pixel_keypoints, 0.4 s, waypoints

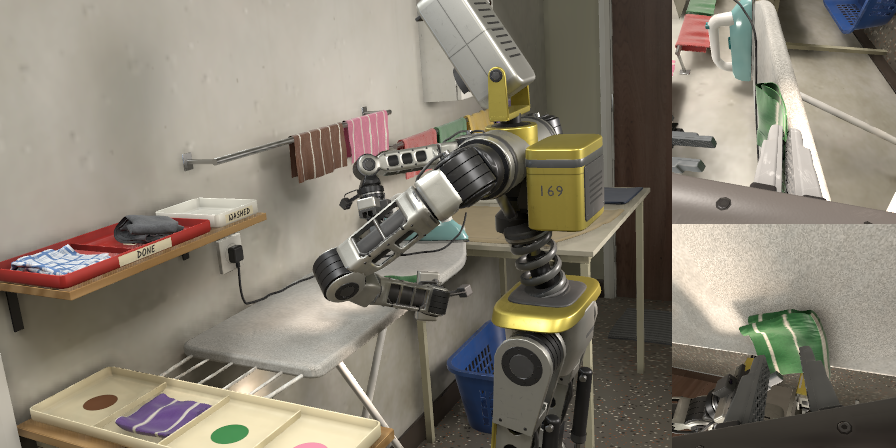R 114 56 1947, 17 97 -14, 39 7 92, 30. L 208 166 1857, -1 1 100, -6 100 -1, 5. Base. Camera 1513, -10 -97 -24

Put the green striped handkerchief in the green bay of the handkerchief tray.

R535463500540531500547532500 L591612500584610500584600500 B499500500
